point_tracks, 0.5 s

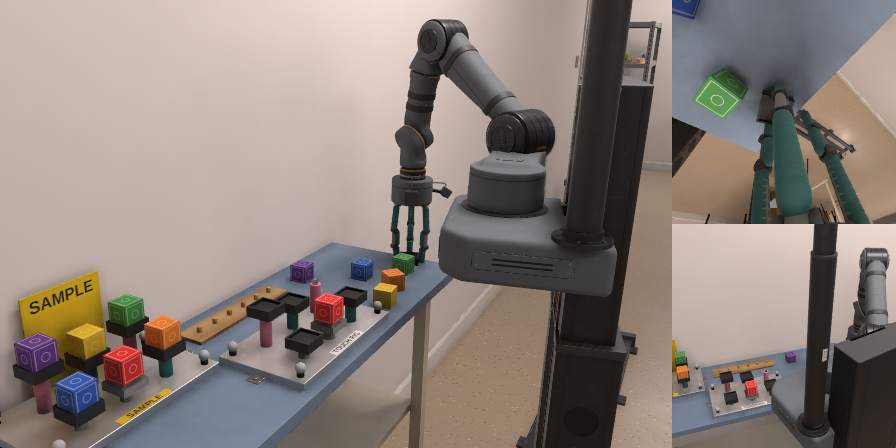R 186 76 1566, -1 96 29, -79 -18 59, 57. Base. Camera 543, 0 -96 -29
0: (410.2, 207.5, 1.532)
1: (421.3, 256.4, 1.544)
2: (395.5, 250.0, 1.589)
base: (0.000, 0.000, 0.000)

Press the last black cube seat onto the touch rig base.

0: (403.3, 182.2, 1.479)
1: (413.9, 233.0, 1.490)
2: (389.6, 227.0, 1.536)
